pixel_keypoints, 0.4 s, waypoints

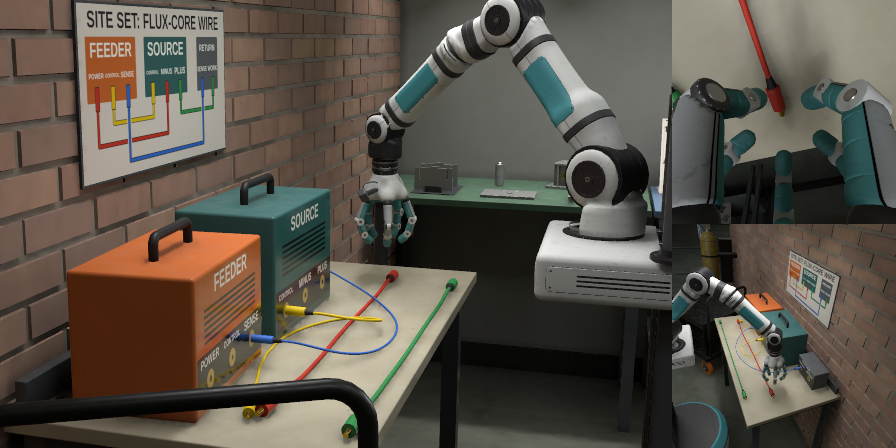R 113 27 2164, 1 96 27, -6 -27 96, 59, tips 0 -38 147, 36 -12 146, 22 30 146, -22 31 147, -36 -11 147. Base. Camera 1359, 1 -98 -20

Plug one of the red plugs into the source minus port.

R553448503554531505551517501t500500500i500500500m500500500r500500500l500500500 B500500500
